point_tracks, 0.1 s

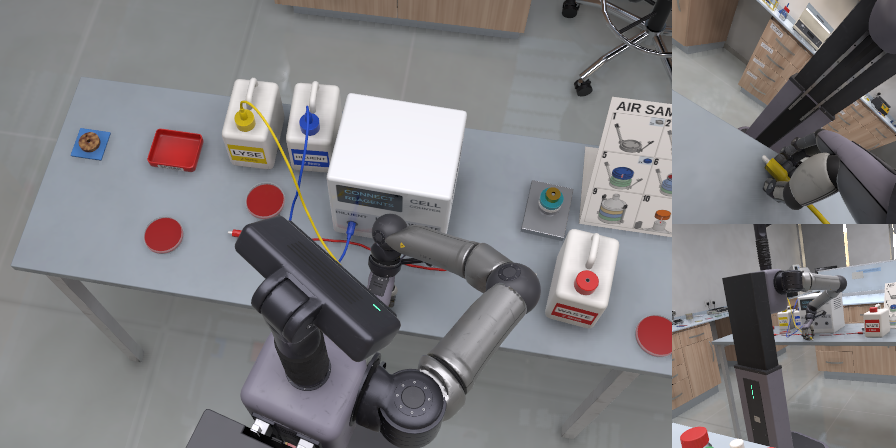R 106 177 1758, 19 44 88, -44 84 -32, 20, tips 13 24 104, 18 57 105, 3 56 105, -11 57 102. Base. Camera 2538, -6 -42 -91
0: (377.9, 287.8, 1.653)
1: (390.8, 300.9, 1.765)
2: (382.6, 318.0, 1.752)
3: (0.013, 0.024, 0.104)
4: (0.018, 0.057, 0.105)
5: (0.003, 0.056, 0.105)
6: (-0.011, 0.057, 0.102)
base: (0.000, 0.000, 0.000)

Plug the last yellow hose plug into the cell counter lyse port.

0: (377.6, 289.5, 1.652)
1: (390.5, 302.5, 1.764)
2: (382.3, 319.7, 1.751)
4: (0.018, 0.056, 0.105)
